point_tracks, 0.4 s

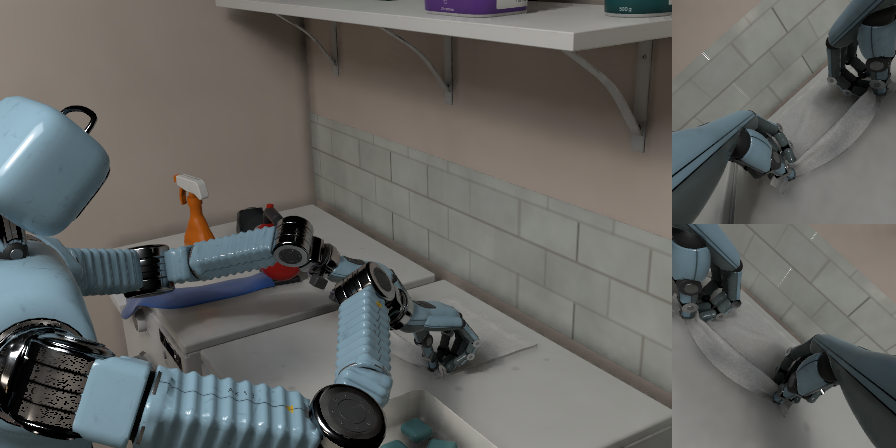R 173 229 1322, 6 94 34, 81 -24 54, 1, tips 16 77 127, 25 94 127, 7 96 127, -11 91 123, -28 93 106. L 91 181 1468, 6 94 33, -94 17 -31, 1, tips 16 -77 127, 25 -94 128, 6 -95 127, -11 -90 122, -28 -93 106. Camera 695, -6 -94 -34
0: (436.4, 294.2, 1.281)
1: (432.5, 360.8, 1.316)
2: (441.8, 356.6, 1.327)
3: (0.016, 0.077, 0.127)
4: (0.025, 0.094, 0.127)
5: (0.007, 0.096, 0.127)
6: (-0.011, 0.091, 0.123)
7: (-0.028, 0.093, 0.106)
10: (381.0, 260.3, 1.428)
11: (378.4, 320.6, 1.465)
12: (388.8, 318.3, 1.471)
13: (0.016, -0.077, 0.127)
14: (0.025, -0.094, 0.128)
15: (0.006, -0.095, 0.127)
16: (-0.011, -0.090, 0.122)
17: (-0.028, -0.093, 0.106)

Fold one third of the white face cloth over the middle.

0: (432.6, 290.9, 1.273)
1: (429.1, 357.9, 1.308)
2: (437.9, 353.9, 1.319)
3: (0.017, 0.086, 0.125)
4: (0.024, 0.090, 0.126)
5: (0.007, 0.094, 0.127)
6: (-0.011, 0.090, 0.123)
10: (376.0, 257.8, 1.423)
11: (373.5, 318.1, 1.461)
12: (383.3, 315.9, 1.467)
13: (0.017, -0.086, 0.125)
14: (0.024, -0.089, 0.127)
15: (0.006, -0.093, 0.127)
